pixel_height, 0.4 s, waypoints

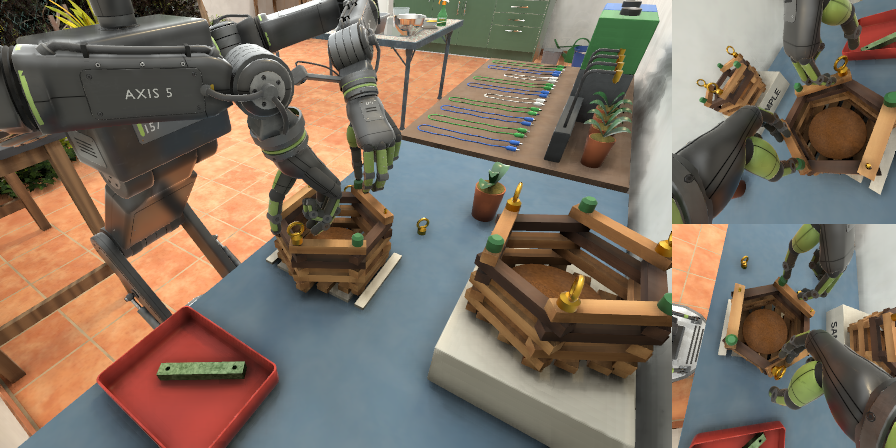R -70 331 419, -31 94 -17, 81 35 46, 48, tips 15 16 124, 24 78 125, 6 78 125, -10 40 66, -21 39 60. L 43 334 554, -1 100 0, -37 0 93, 34, tips 16 -23 124, 24 -71 125, 7 -71 125, -10 -40 66, -21 -39 60. Base. Camera 482, -2 62 78, 100 3 0

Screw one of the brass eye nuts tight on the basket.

R295224150501393500485t500506500i500491500m500491500r500500500l499500499 L363181140500500500499t501499500i500500500m500500500r500500499l501501500 B500500500
